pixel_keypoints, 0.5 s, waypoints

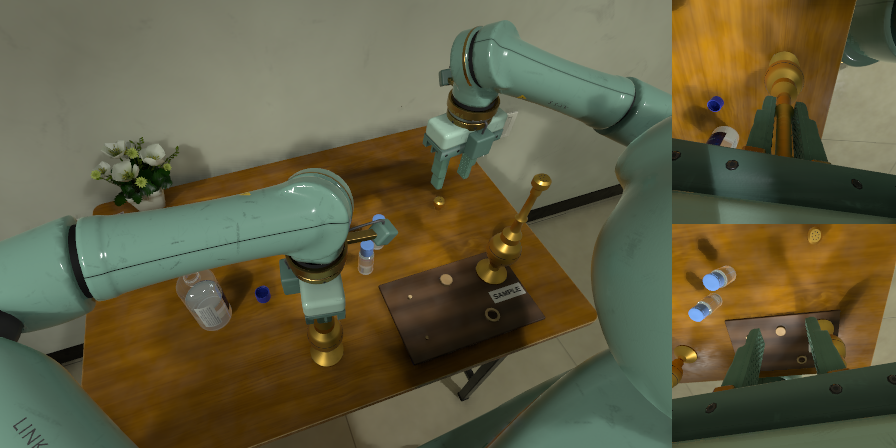R 193 -82 661, 2 61 79, 90 -36 25, 44. L -19 115 550, 2 61 80, 16 78 -60, 18. Camera 678, -2 -61 -79

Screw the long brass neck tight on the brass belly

R631338501 L480559516480632527491619499
